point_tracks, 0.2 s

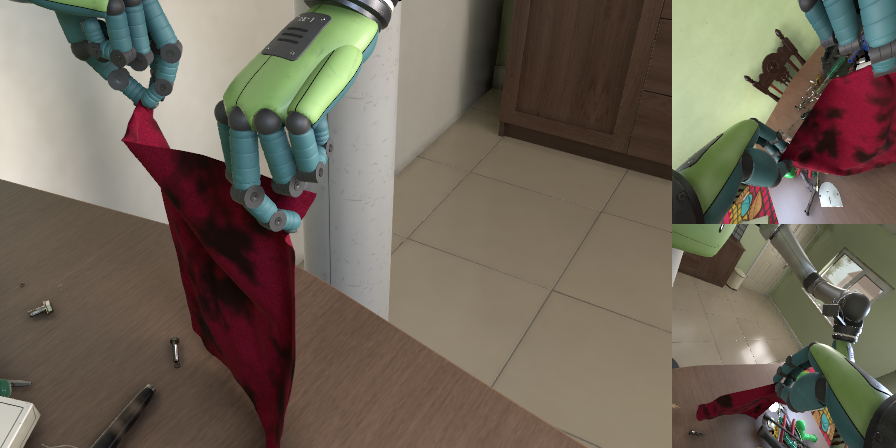R -158 -108 608, 27 83 50, 96 -26 -8, 0, tips 16 44 122, 25 55 125, 6 53 123, -10 43 56, -22 42 51. L -35 -10 517, 7 89 45, 73 -35 58, 0, tips 16 -45 122, 24 -55 125, 5 -51 123, -10 -43 56, -22 -42 51. Camera 577, -1 -82 -58
0: (77.7, -57.8, 0.549)
1: (130.3, 94.5, 0.609)
2: (153.4, 87.8, 0.607)
3: (0.016, 0.044, 0.122)
4: (0.025, 0.055, 0.125)
5: (0.006, 0.053, 0.123)
6: (-0.010, 0.043, 0.056)
7: (-0.022, 0.042, 0.051)
10: (264.6, 35.1, 0.463)
11: (295.6, 203.7, 0.523)
12: (273.3, 213.5, 0.511)
13: (0.016, -0.045, 0.122)
14: (0.024, -0.055, 0.125)
15: (0.005, -0.051, 0.123)
16: (-0.010, -0.043, 0.056)
17: (-0.022, -0.042, 0.051)

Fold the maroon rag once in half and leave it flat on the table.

0: (77.2, -57.7, 0.548)
1: (129.8, 94.6, 0.609)
2: (152.8, 87.9, 0.607)
3: (0.017, 0.058, 0.116)
4: (0.022, 0.045, 0.121)
5: (0.005, 0.047, 0.121)
6: (-0.011, 0.043, 0.056)
10: (269.1, 5.2, 0.471)
11: (310.2, 179.8, 0.519)
12: (289.1, 189.0, 0.506)
13: (0.017, -0.058, 0.115)
14: (0.021, -0.045, 0.122)
15: (0.005, -0.045, 0.120)
16: (-0.010, -0.044, 0.056)
17: (-0.021, -0.041, 0.051)
